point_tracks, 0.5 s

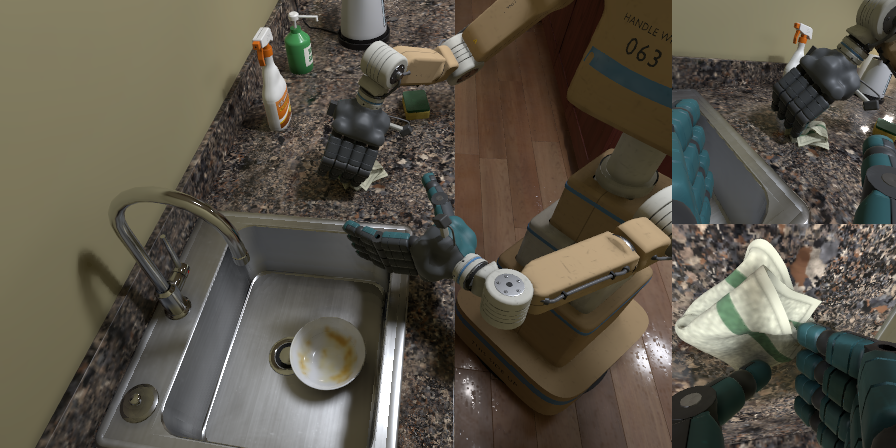R 14 -138 1068, -31 69 65, -9 66 -75, 24, tips 0 -27 180, 43 23 183, 14 23 183, -14 23 183, -43 23 183. L 118 -22 865, -56 -53 64, 76 -63 15, 156, tips 0 97 180, 43 -93 183, 14 -93 183, -14 -93 183, -43 -93 183. Camera 1650, -8 -64 -77
0: (357.9, 124.2, 0.990)
1: (341.3, 160.7, 1.085)
2: (339.9, 171.0, 1.052)
3: (0.000, -0.027, 0.180)
4: (0.043, 0.023, 0.183)
5: (0.014, 0.023, 0.183)
6: (-0.014, 0.023, 0.183)
7: (-0.043, 0.023, 0.183)
10: (438.8, 246.3, 0.788)
11: (428.1, 184.0, 0.878)
12: (361.2, 240.5, 0.851)
13: (0.000, 0.097, 0.180)
14: (0.043, -0.093, 0.183)
15: (0.014, -0.093, 0.183)
16: (-0.014, -0.093, 0.183)
17: (-0.043, -0.093, 0.183)

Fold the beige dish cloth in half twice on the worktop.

0: (357.2, 127.4, 0.993)
1: (341.5, 163.0, 1.089)
2: (339.9, 173.7, 1.056)
3: (0.000, -0.027, 0.181)
10: (438.8, 246.2, 0.788)
11: (428.2, 183.9, 0.878)
12: (361.2, 240.4, 0.852)
